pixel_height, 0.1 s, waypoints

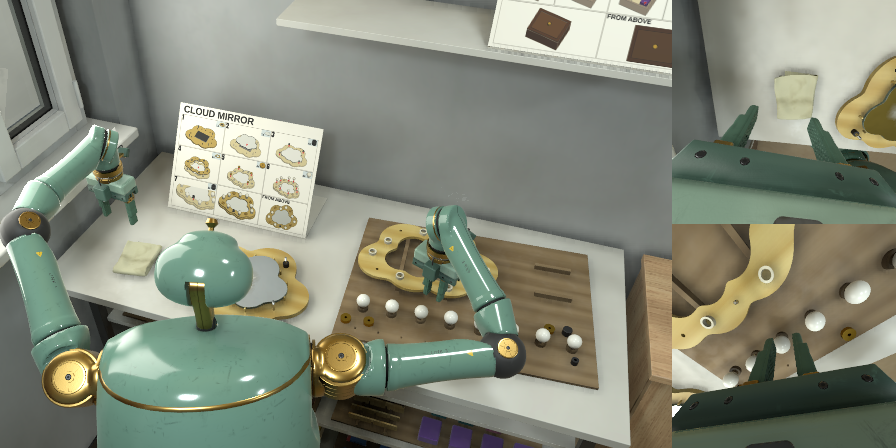R 251 1074 1026, -1 100 0, 77 1 -63, 24. L -518 1022 1226, 1 100 0, 92 -1 -40, 70. Base. Camera 1163, 1 65 76, 100 -2 0

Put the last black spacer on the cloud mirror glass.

R464302088500489499500 L119214141500500500500 B500501500
